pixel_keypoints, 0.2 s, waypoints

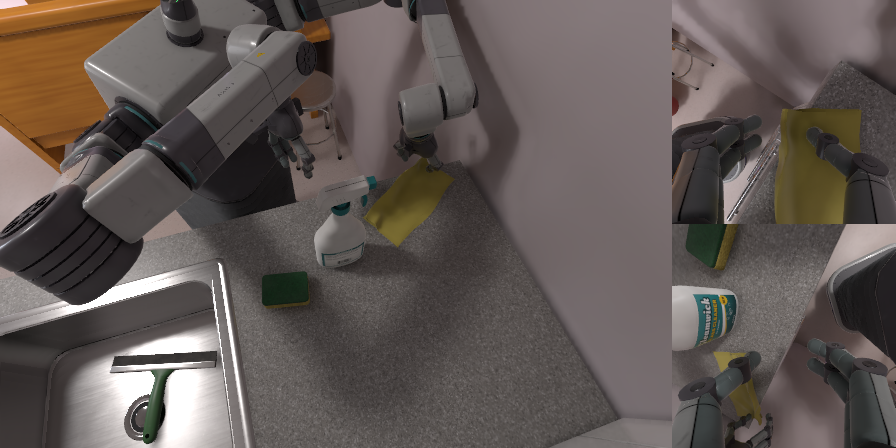R -82 -126 703, 18 62 76, -65 -51 57, 51, tips 0 -34 145, 12 34 147, -12 33 147. L 209 -161 839, 23 23 94, 73 60 -33, 48, tips 0 33 145, 12 -32 147, -12 -32 146. Camera 1602, -1 -47 -88

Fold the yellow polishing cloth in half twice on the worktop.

R443337501472421497451400503t500500500i500500500m500500500 L576366507589411504565388507t500500500i500500500m500500500
